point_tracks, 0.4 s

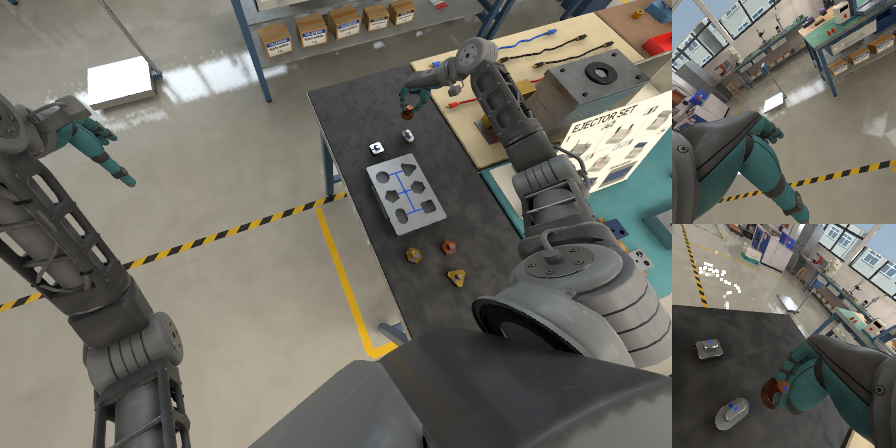R 247 -389 748, 0 31 95, -84 -51 17, 16, tips 15 31 124, 23 62 125, 6 63 125, -11 43 56. L -408 -123 417, 0 31 95, 59 77 -25, 96, tips 15 12 123, 21 -106 124, 4 -106 125, -13 -107 122. Base. Camera 685, 0 -31 -95
0: (422.4, 72.3, 0.634)
1: (413.8, 108.7, 0.745)
2: (404.3, 104.2, 0.751)
3: (0.015, 0.031, 0.124)
4: (0.023, 0.062, 0.125)
5: (0.006, 0.063, 0.125)
6: (-0.011, 0.043, 0.056)
10: (33.7, 104.4, 0.303)
11: (127.1, 179.4, 0.402)
12: (105.8, 136.1, 0.432)
13: (0.015, 0.012, 0.123)
14: (0.021, -0.106, 0.124)
15: (0.004, -0.106, 0.125)
16: (-0.013, -0.107, 0.122)
base: (0.000, 0.000, 0.000)

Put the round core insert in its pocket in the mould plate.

0: (418.8, 82.4, 0.611)
1: (408.2, 117.6, 0.723)
2: (402.8, 114.4, 0.727)
3: (0.015, 0.039, 0.122)
4: (0.023, 0.057, 0.124)
5: (0.006, 0.060, 0.124)
10: (33.8, 104.3, 0.303)
11: (127.1, 179.3, 0.402)
12: (105.8, 136.1, 0.432)
